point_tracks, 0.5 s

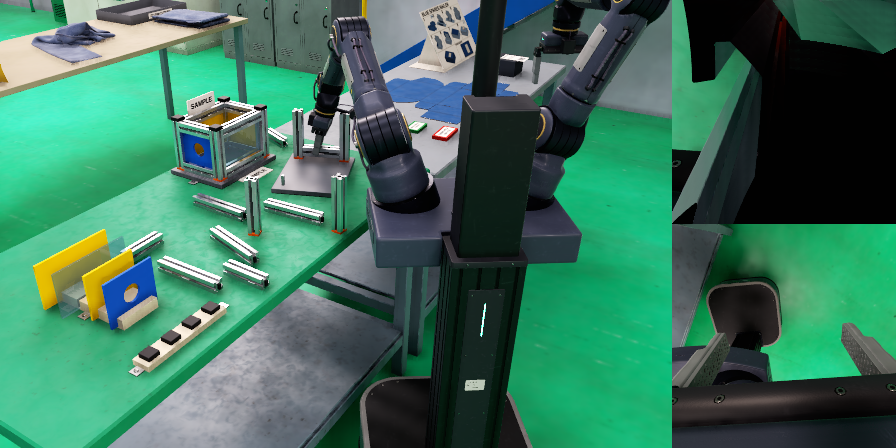R 594 -389 1801, 0 87 48, 100 -2 4, 110. L -60 -241 2156, -20 84 51, -18 48 -86, 30. Base. Camera 888, 0 -87 -49
0: (563.9, 32.3, 1.743)
1: (532.6, 78.0, 1.799)
2: (580.5, 77.3, 1.804)
10: (323.5, 113.4, 2.095)
11: (314.7, 150.8, 2.135)
12: (317.9, 144.9, 2.177)
base: (0.000, 0.000, 0.000)

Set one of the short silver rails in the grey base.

0: (564.2, 32.4, 1.743)
1: (532.9, 78.1, 1.798)
2: (580.7, 77.3, 1.804)
10: (323.7, 118.2, 2.102)
11: (314.4, 156.3, 2.136)
12: (318.5, 148.5, 2.191)
